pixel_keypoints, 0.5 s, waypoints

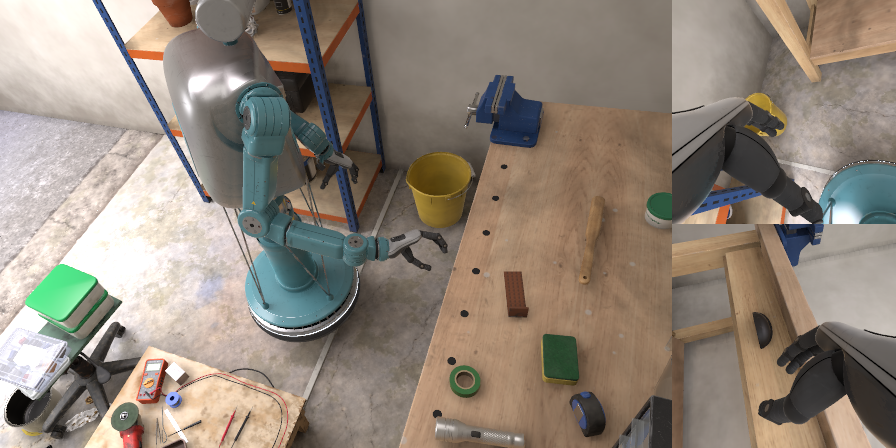R 269 91 1424, 81 55 21, 59 -78 -19, 50, tips 15 15 125, 21 79 126, 4 79 126. L 10 -139 1763, -9 72 69, -92 21 -34, 96, tips 15 12 123, 21 -106 124, 4 -106 125. Camera 1960, -17 -63 -76

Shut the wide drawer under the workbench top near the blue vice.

done
